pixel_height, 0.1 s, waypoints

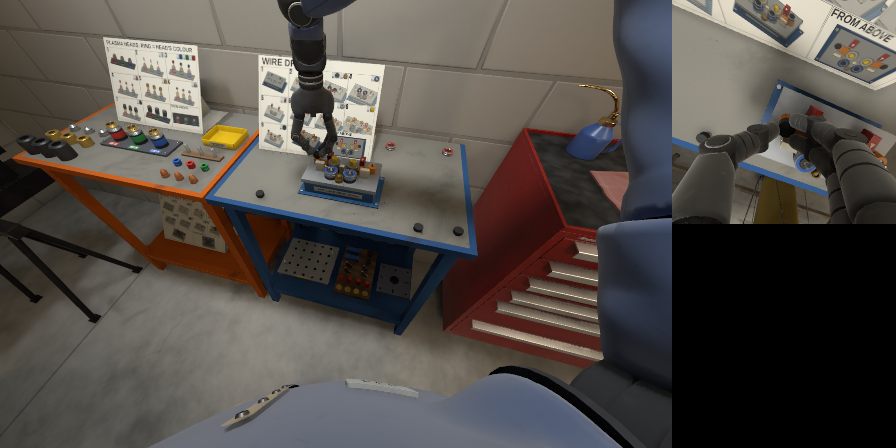R -62 422 638, -1 100 0, 100 1 8, 12, tips 0 -17 177, 15 16 178, -15 17 178. Base. Camera 535, 0 77 63, 100 0 0

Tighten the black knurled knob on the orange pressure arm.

R315148111500554500498t500501500i500500500m500497500 B500500500
